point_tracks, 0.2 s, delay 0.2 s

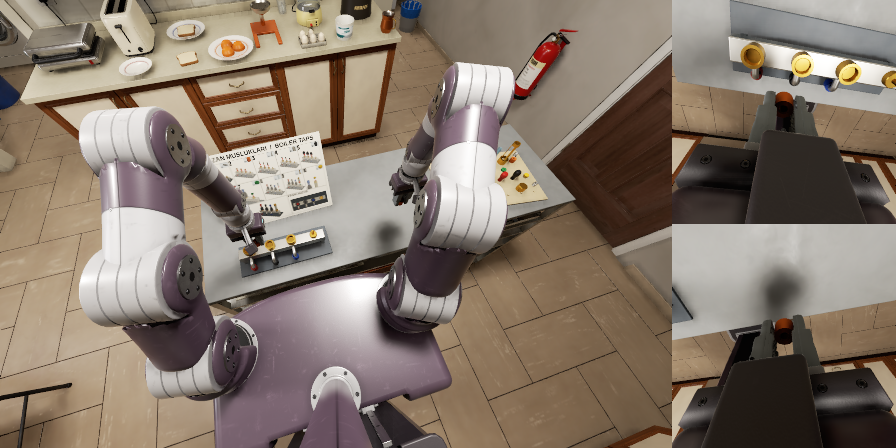R 212 -80 822, 0 46 89, 96 -23 13, 21. L -248 54 775, 0 47 88, 96 -24 12, 20. Base. Camera 1714, 0 -46 -89
0: (409.0, 175.9, 0.716)
1: (393.4, 200.3, 0.819)
2: (405.1, 197.5, 0.825)
10: (242.3, 222.3, 0.669)
11: (261.6, 238.8, 0.777)
12: (248.6, 241.9, 0.772)
base: (0.000, 0.000, 0.000)

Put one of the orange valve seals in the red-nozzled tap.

0: (408.6, 175.8, 0.715)
1: (393.5, 200.1, 0.819)
2: (404.3, 197.5, 0.824)
10: (228.7, 223.8, 0.691)
11: (248.7, 239.6, 0.799)
12: (236.9, 242.5, 0.795)
